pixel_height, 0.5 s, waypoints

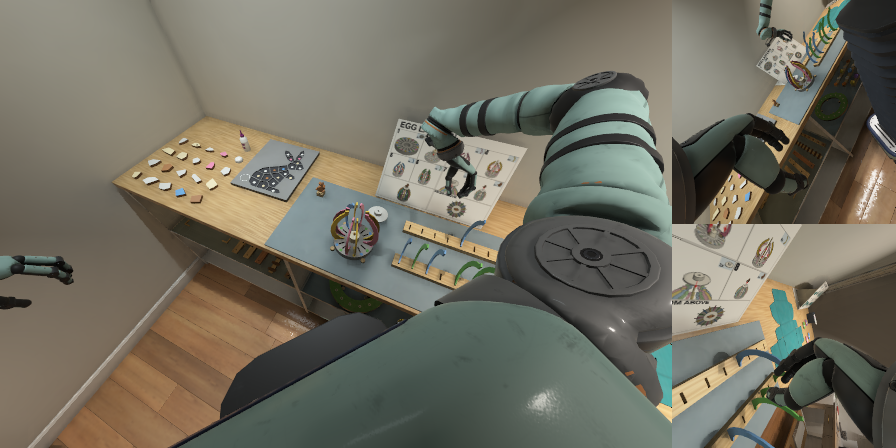R 351 487 453, -7 91 -41, 98 -2 -20, 16, tips 12 25 104, 18 54 106, 3 53 105. L -497 377 126, 1 100 1, -71 2 -71, 46, tips 12 -10 104, 18 -69 106, 3 -69 106. Base. Head -25 55. Camera 712, 0 82 57, 100 0 0

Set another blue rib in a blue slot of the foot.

R486205197498522497501t500499500i500500500m500501500 L043289335500500500501t500500500i500500500m500500500
